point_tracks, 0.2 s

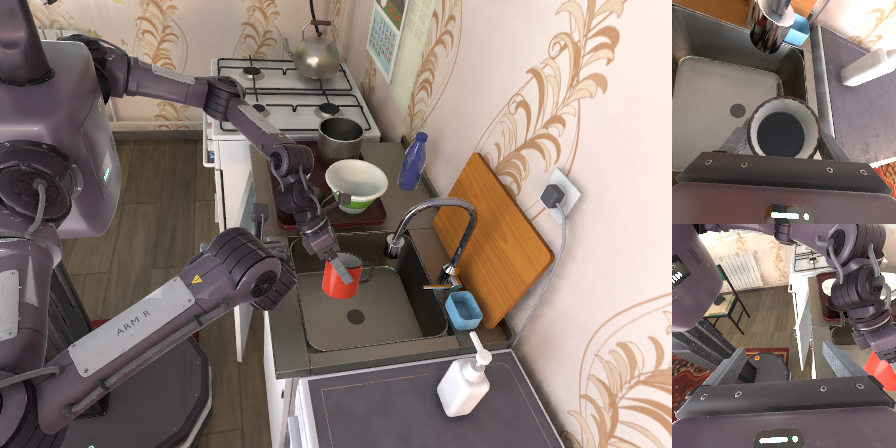R -178 41 794, -39 -19 90, 92 -8 38, 110. L 19 103 1002, 50 78 37, 12 36 -92, 83. Camera 1707, 13 -71 -69
0: (252.3, 262.9, 0.686)
1: (201.0, 248.7, 0.769)
2: (272.6, 241.9, 0.819)
10: (316.2, 227.3, 0.957)
11: (346.5, 278.3, 0.955)
12: (340.3, 257.9, 1.049)

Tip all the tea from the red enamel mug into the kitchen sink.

0: (252.2, 262.6, 0.686)
1: (200.9, 248.5, 0.769)
2: (272.5, 241.8, 0.819)
10: (319.5, 240.1, 0.968)
11: (351.5, 288.6, 0.960)
12: (342.0, 274.4, 1.048)
